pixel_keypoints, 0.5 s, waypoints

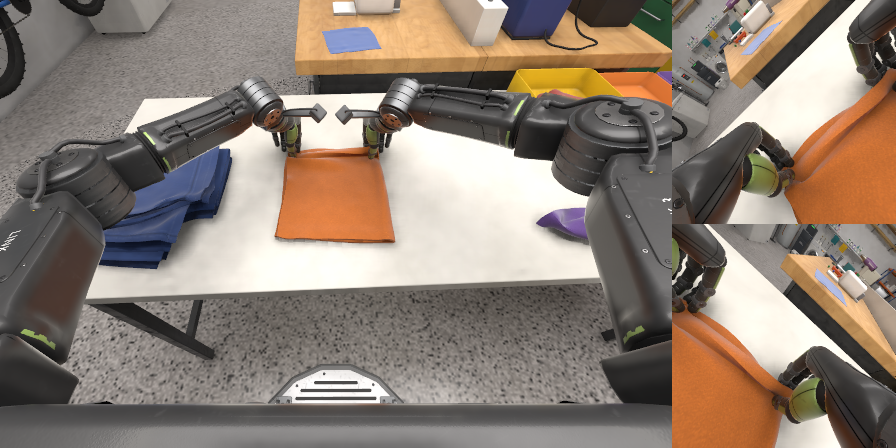R 87 -186 721, 0 57 82, -14 -81 56, 4, tips 15 34 125, 21 54 126, 4 52 126, -13 49 123, -28 49 109. L -106 -188 722, 0 57 82, -13 81 -57, 2, tips 15 -37 124, 22 -52 126, 4 -56 125, -13 -49 122, -28 -51 109. Base. Head 0 55. Camera 505, 0 -57 -82

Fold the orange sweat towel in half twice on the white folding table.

R539326499535393501533387496t501516495i499491497m501495497r500499499l500501500 L451323498457391501458385495t502486495i499508497m500503499r500500500l500500500
